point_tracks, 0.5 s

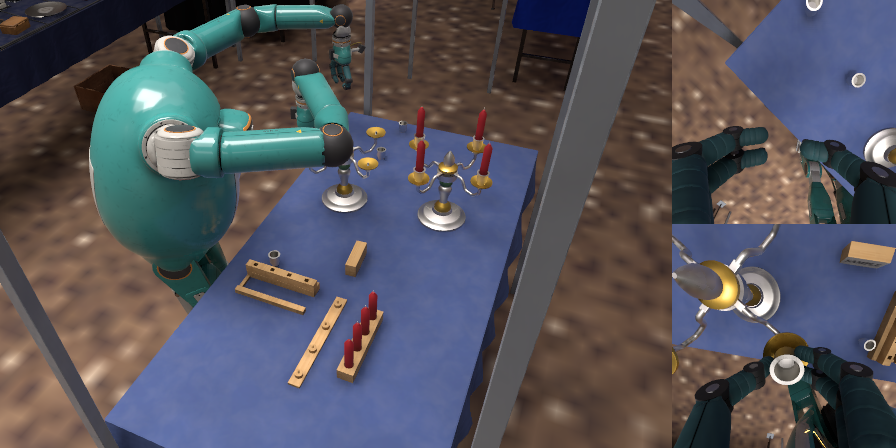R -74 -207 1600, 1 75 66, -16 65 -74, 19, tips 0 -17 145, 12 19 146, -12 18 146. L 21 -469 1924, 2 75 66, 37 60 -71, 30, tips 0 24 129, 12 -23 130, -12 -23 130. Base. Camera 1883, -2 -75 -66
0: (306.7, 111.8, 1.521)
1: (310.1, 145.7, 1.614)
2: (307.4, 153.3, 1.586)
3: (0.000, -0.017, 0.145)
4: (0.012, 0.019, 0.146)
5: (-0.012, 0.018, 0.146)
10: (340.7, 50.6, 1.845)
11: (344.0, 87.7, 1.906)
12: (338.4, 81.2, 1.942)
13: (0.000, 0.024, 0.129)
14: (0.012, -0.023, 0.130)
15: (-0.012, -0.023, 0.130)
base: (0.000, 0.000, 0.000)

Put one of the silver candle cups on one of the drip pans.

0: (307.6, 111.7, 1.520)
1: (313.8, 148.5, 1.602)
2: (305.6, 150.2, 1.596)
3: (0.000, 0.011, 0.130)
4: (0.012, -0.004, 0.135)
5: (-0.012, -0.005, 0.136)
10: (340.7, 50.6, 1.846)
11: (344.0, 87.7, 1.907)
12: (338.4, 81.3, 1.942)
